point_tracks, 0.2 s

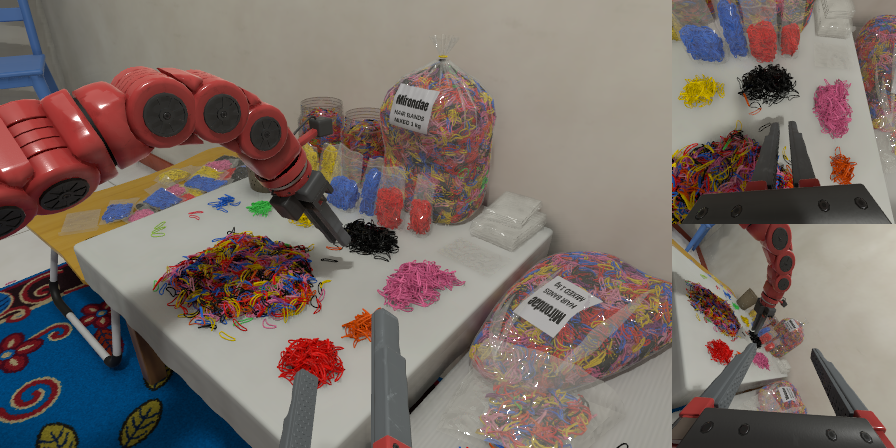R 5 100 342, 7 -56 83, 63 -61 -47, 80. L 2 19 707, 44 57 69, 75 19 -64, 13. Camera 440, -1 -86 -51
0: (329.1, 544.4, 0.243)
1: (300.6, 390.0, 0.366)
2: (388.6, 324.5, 0.319)
10: (296.8, 185.4, 0.624)
11: (344.4, 237.5, 0.697)
12: (328.2, 233.0, 0.718)

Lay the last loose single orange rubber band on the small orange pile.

0: (329.4, 544.7, 0.243)
1: (300.7, 390.1, 0.365)
2: (388.6, 324.6, 0.319)
10: (294.2, 179.1, 0.676)
11: (339.3, 223.6, 0.754)
12: (322.9, 222.0, 0.772)
